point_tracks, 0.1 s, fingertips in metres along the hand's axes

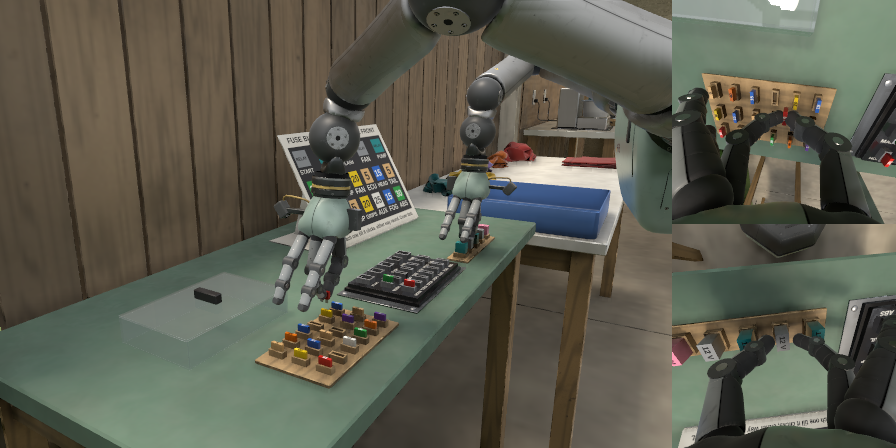R 299 27 1165, -5 99 16, -53 11 -84, 21, tips 0 -20 145, 23 102 129, 0 18 146, -23 102 129. L -18 101 803, -7 98 16, 52 -10 85, 0, tips 0 10 144, 23 -87 140, 0 -6 146, -23 -90 139. Base. Camera 373, -1 -97 -26
0: (471.8, 182.2, 1.146)
1: (469.5, 233.8, 1.182)
2: (464.0, 236.1, 1.148)
3 thumb: (0.000, -0.020, 0.145)
4 index: (0.023, 0.102, 0.129)
5 middle: (0.000, 0.018, 0.146)
6 ring: (-0.023, 0.102, 0.129)
10: (328.4, 211.8, 0.784)
11: (326.6, 286.2, 0.812)
12: (319.7, 288.9, 0.795)
13 thumb: (0.000, 0.010, 0.144)
14 index: (0.023, -0.087, 0.140)
15 middle: (0.000, -0.006, 0.146)
16 ring: (-0.023, -0.090, 0.139)
base: (0.000, 0.000, 0.000)

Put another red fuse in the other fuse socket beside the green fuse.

0: (471.8, 182.4, 1.147)
1: (469.5, 234.1, 1.183)
2: (463.9, 236.3, 1.149)
5 middle: (0.000, 0.019, 0.147)
10: (350.9, 196.9, 0.815)
11: (346.5, 268.5, 0.845)
12: (340.3, 270.8, 0.828)
13 thumb: (0.000, -0.012, 0.132)
14 index: (0.023, -0.080, 0.144)
15 middle: (0.000, 0.025, 0.125)
16 ring: (-0.023, -0.085, 0.142)
